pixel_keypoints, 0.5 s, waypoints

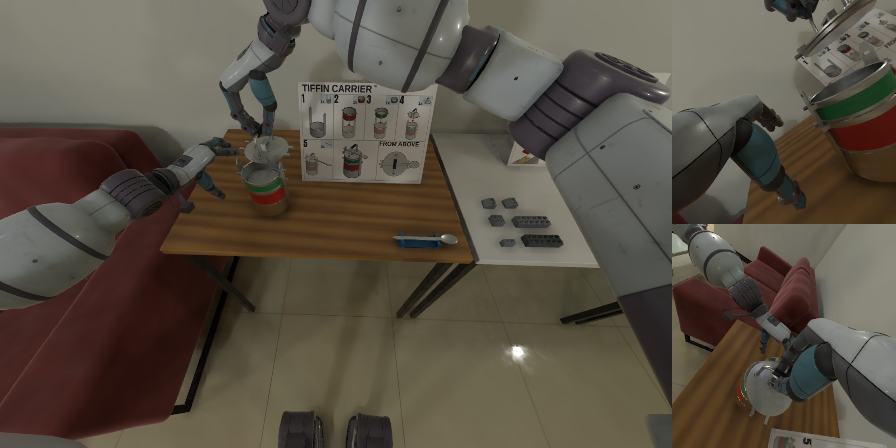R -178 -224 520, 1 59 81, -99 -12 10, 8, tips 22 42 153, 29 71 154, 6 70 154. L -339 -159 693, 19 4 98, -26 97 1, 119, tips 22 14 151, 29 -128 154, 5 -130 155. Base. Head 3 54. Camera 561, 0 -59 -81

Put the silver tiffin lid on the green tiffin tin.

R392278525416364522408362520t502517494i500489496m500493497 L359403498385454498396390499t500500500i500499500m500500500 B501500500 E497503
